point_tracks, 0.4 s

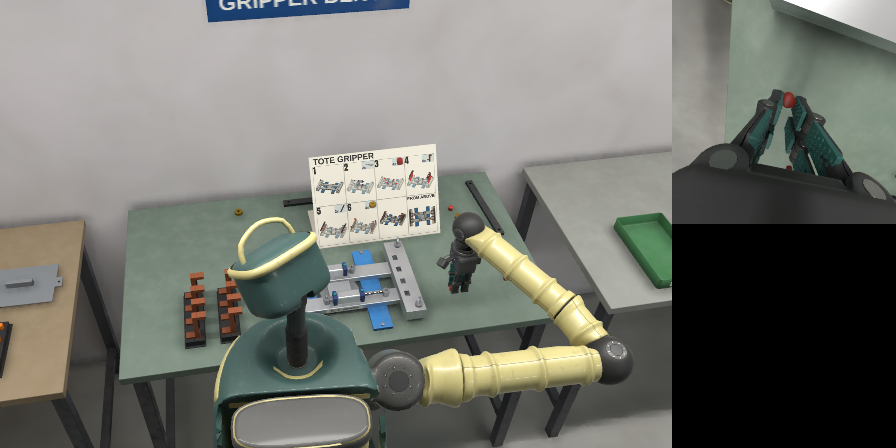R 362 179 1990, 1 73 68, -17 -67 72, 15. Base. Camera 1568, 2 -73 -68
0: (462.5, 255.2, 1.907)
1: (459.3, 287.9, 1.977)
2: (455.8, 279.2, 2.002)
base: (0.000, 0.000, 0.000)

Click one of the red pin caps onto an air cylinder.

0: (421.7, 250.3, 1.902)
1: (418.9, 282.5, 1.973)
2: (416.4, 275.6, 1.993)
